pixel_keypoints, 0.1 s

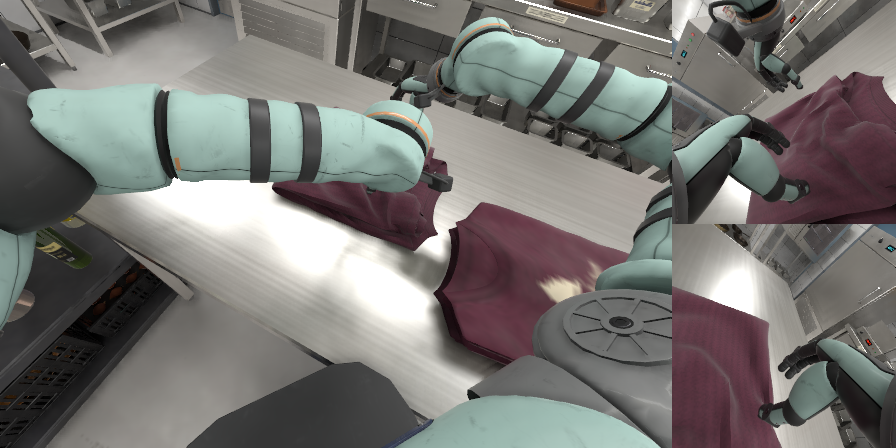R 136 -211 563, -9 51 86, -37 -82 44, 45, tips 12 10 104, 18 68 105, 3 68 105. L 60 -86 481, -6 43 90, -4 90 -43, 45, tips 12 -11 104, 18 -68 105, 3 -68 105. Base. Head -24 46. Camera 459, 8 -54 -84

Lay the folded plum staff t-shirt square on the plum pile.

R569247513561353507543322511t500499500i500501500m500500500 L531330519521439505517392514t500502500i500498500m500500500 B500500500 E501500
